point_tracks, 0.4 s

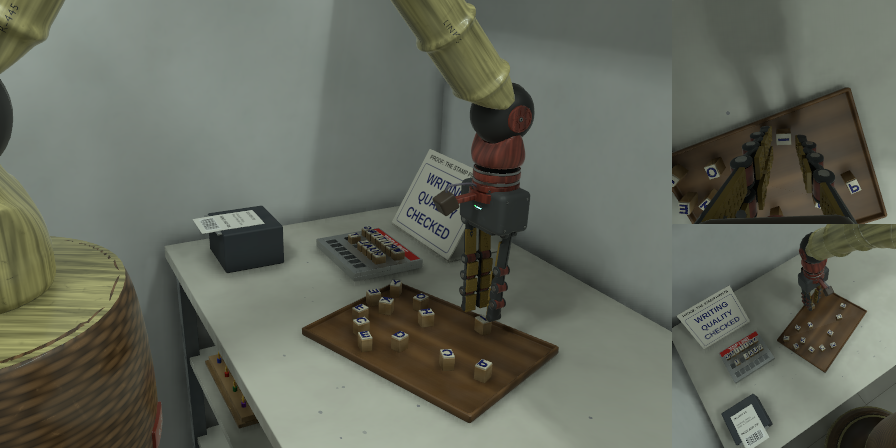R 217 113 1001, 0 93 37, 45 33 -83, 28. Base. Camera 531, 0 -93 -37
0: (491.0, 223.8, 0.957)
1: (473.9, 293.6, 1.021)
2: (494.8, 307.5, 0.981)
base: (0.000, 0.000, 0.000)

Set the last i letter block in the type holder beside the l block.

0: (490.9, 233.7, 0.963)
1: (477.7, 305.3, 1.019)
2: (490.4, 313.9, 0.994)
